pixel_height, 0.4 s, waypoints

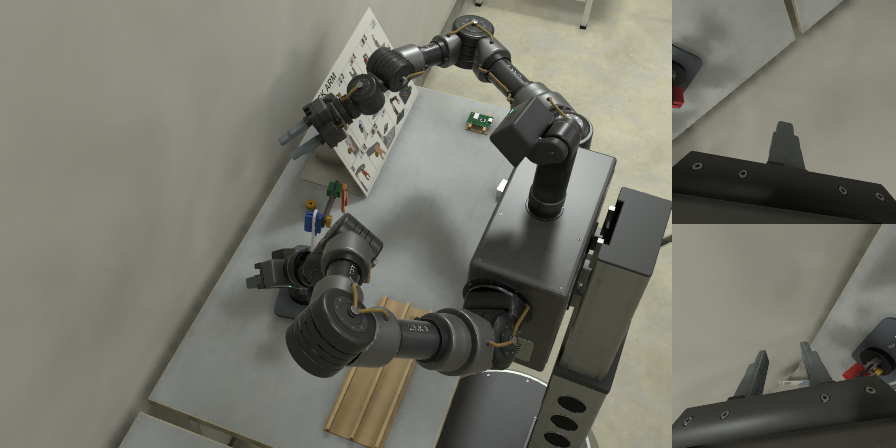R -152 1375 1319, -84 40 -36, 42 91 4, 45. L -203 1310 903, -72 64 26, -68 -59 -43, 0. Base. Camera 1657, -3 78 62, 100 3 0

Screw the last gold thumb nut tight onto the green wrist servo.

R292168222560440498500 L253281347500500500501 B500500500
